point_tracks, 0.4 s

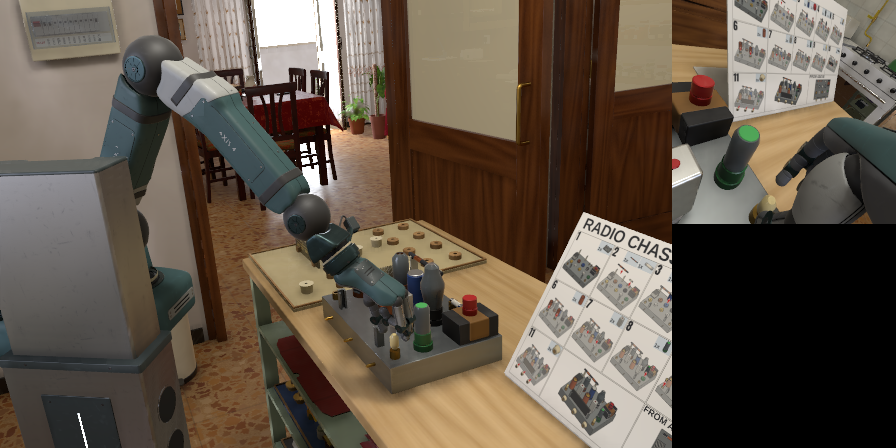R 95 175 1024, 23 85 47, 74 16 -65, 17, tips 15 24 124, 15 69 126, 7 44 74. Base. Camera 1422, -8 -94 -32
0: (378.1, 269.9, 0.967)
1: (383.8, 325.9, 1.036)
2: (401.9, 332.0, 1.012)
3: (0.015, 0.024, 0.124)
4: (0.015, 0.069, 0.126)
5: (0.007, 0.044, 0.074)
base: (0.000, 0.000, 0.000)

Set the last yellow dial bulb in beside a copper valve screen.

0: (371.4, 226.8, 0.970)
1: (377.2, 285.3, 1.039)
2: (395.3, 290.2, 1.016)
4: (0.015, 0.070, 0.125)
